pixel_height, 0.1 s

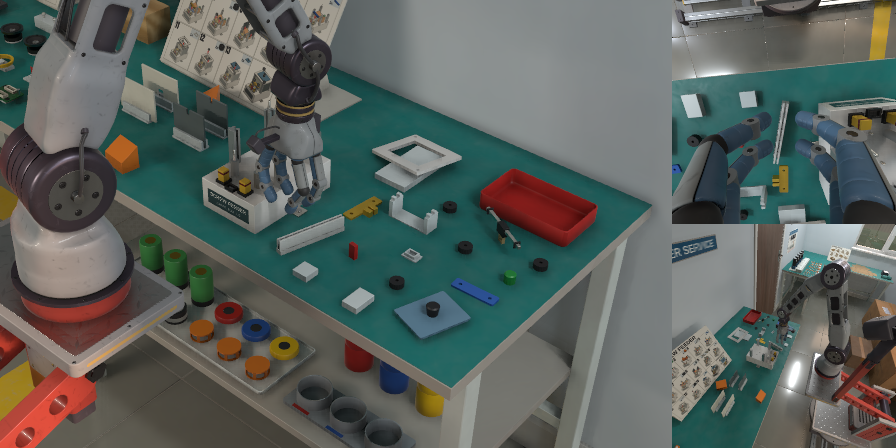R -54 990 1412, -6 100 -4, -71 -1 71, 25, tips 18 -21 147, 18 21 146, -18 21 147, -18 -21 147. Base. Camera 1100, 1 59 80, 100 -2 0

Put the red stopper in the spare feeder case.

R313206099497503502500t500500500i500499500m500500500r500500500 B500500500
